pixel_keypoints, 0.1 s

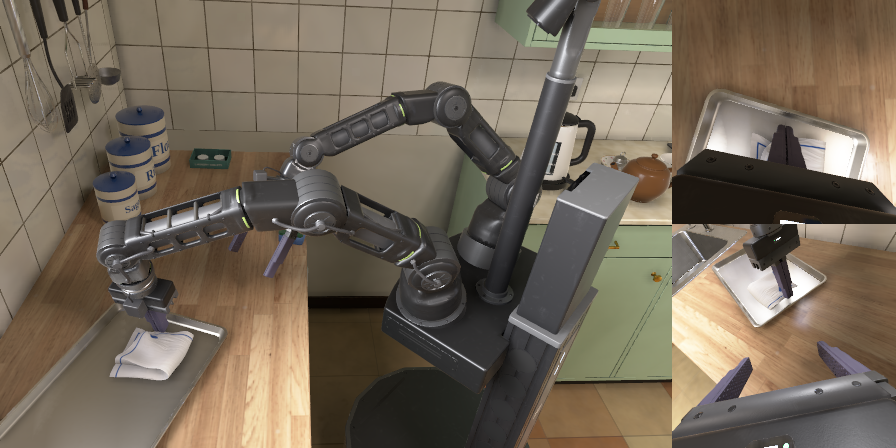R -184 76 1128, -46 88 7, -73 -42 54, 110. L -363 207 1063, 0 66 75, 97 17 -15, 0. Camera 824, 5 -81 -58

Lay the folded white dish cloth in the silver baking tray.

L309603502332652502320648503
